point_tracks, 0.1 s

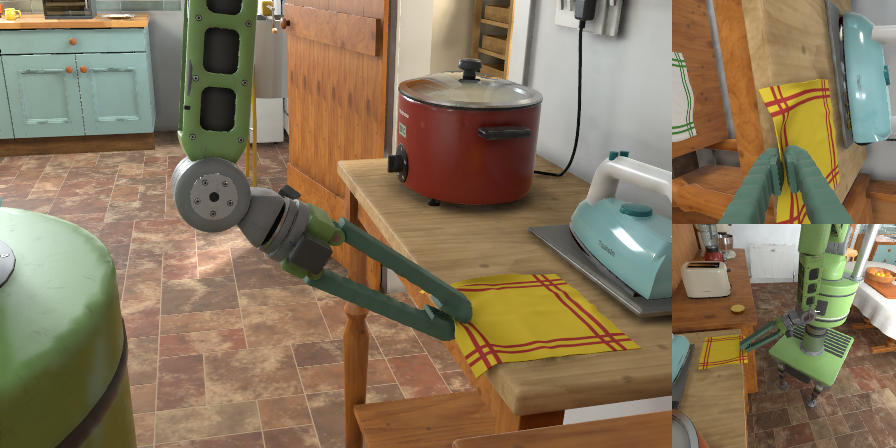R 133 107 824, 82 44 35, 53 -82 -20, 2. Camera 1287, 1 -93 -36
0: (365.2, 270.9, 0.781)
1: (441.6, 320.6, 0.826)
2: (451.9, 306.0, 0.821)

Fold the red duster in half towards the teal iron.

0: (372.3, 260.3, 0.778)
1: (443.1, 316.6, 0.825)
2: (453.7, 303.9, 0.821)
